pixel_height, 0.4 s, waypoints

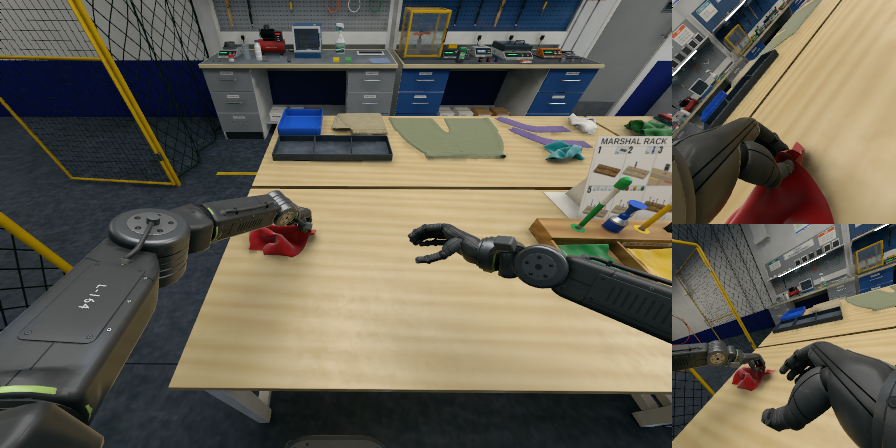R 171 403 330, -88 47 -1, -1 0 100, 48, tips 13 9 104, 18 70 105, 3 70 105, -11 70 102, -23 72 92. L -101 585 551, 0 100 0, -33 0 -94, 0, tips 14 -39 101, 18 -50 105, 3 -47 104, -11 -44 102, -23 -45 92. Base. Head 0 45. Camera 636, 0 71 70, 100 0 0

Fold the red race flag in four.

R396238230501501533500t500500500i500500500m500500500r500500500l500500500 L302219112499500500500t502489495i499512496m500503499r500500500l500500500 B500500500
